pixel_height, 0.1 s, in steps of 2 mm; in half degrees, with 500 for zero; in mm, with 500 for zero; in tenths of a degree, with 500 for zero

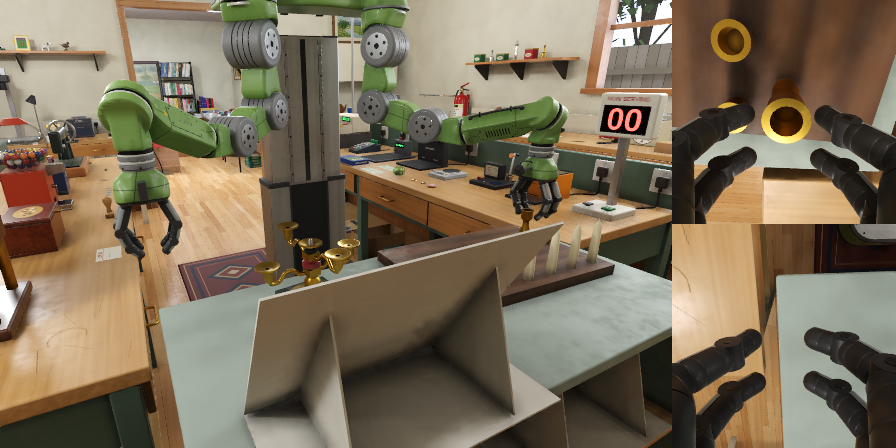R -356 291 722, 0 100 0, 89 0 45, 29, tips 18 -23 147, 18 22 147, -18 22 147, -18 -22 147. L 525 349 1059, 0 100 0, -47 0 88, 42, tips 18 29 147, 18 -29 147, -18 -29 147, -18 29 147. Base. Camera 1321, -1 33 94, 100 2 0

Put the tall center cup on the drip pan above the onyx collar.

R152245515500500500501t500500499i500500500m500500500r500500500 L531210486500500500493t500494500i500506500m500506500r500495500 B500500500
